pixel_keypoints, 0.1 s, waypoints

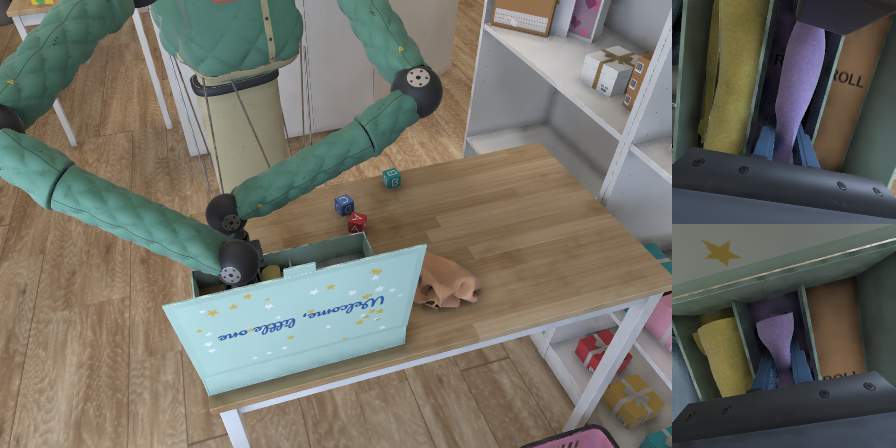R -169 252 1112, 10 86 51, -96 21 -17, 18. L -208 157 1214, 10 85 51, -96 21 -17, 21. Base. Camera 962, -4 -73 -68

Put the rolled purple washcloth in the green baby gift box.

R410612502427675502413680504 L400539503402604504417599503 B500500500
